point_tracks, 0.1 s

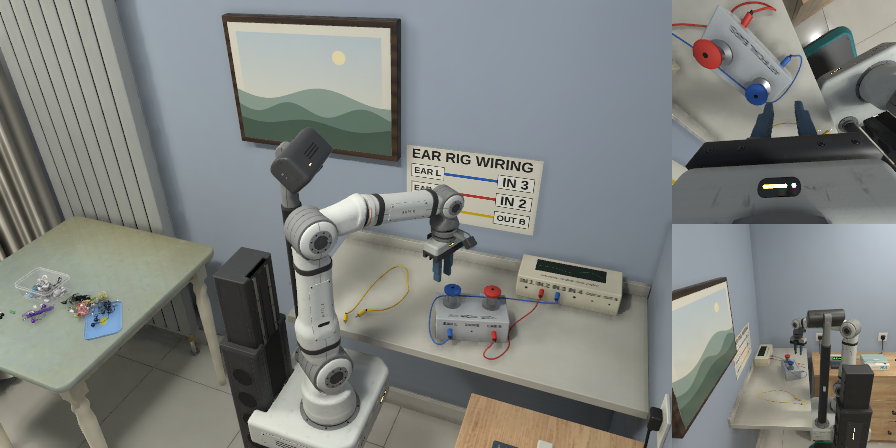R 286 133 1496, 6 85 53, -75 39 -53, 30. Base. Camera 1144, -6 -85 -53
0: (443.2, 235.4, 1.433)
1: (447.4, 268.6, 1.510)
2: (435.3, 276.6, 1.483)
base: (0.000, 0.000, 0.000)

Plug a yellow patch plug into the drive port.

0: (443.1, 235.4, 1.433)
1: (447.3, 268.6, 1.510)
2: (435.2, 276.6, 1.483)
base: (-0.046, 0.000, 0.000)
